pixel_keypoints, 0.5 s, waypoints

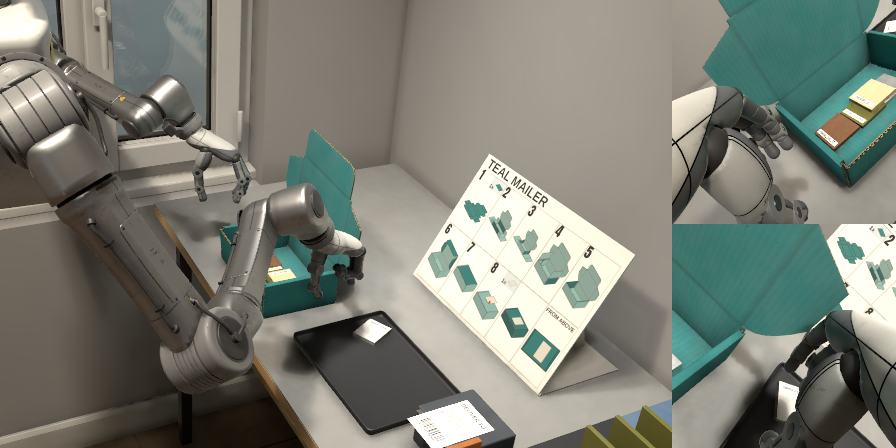R -3 116 1683, -6 87 50, 78 -27 57, 43, tips 12 10 131, 16 92 132, 7 47 80, -11 43 71. L -246 -61 1911, -4 94 34, -98 2 -18, 53, tips 13 -16 134, 25 -85 136, 6 -86 135, -11 -86 131. Base. Camera 1775, 8 -87 -50

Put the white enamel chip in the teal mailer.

R547522500530615497550592505t499498503i500502503m500500500r500500499 L384374500369456500400455499t500499500i500500500m500501500r500500500 B500500500
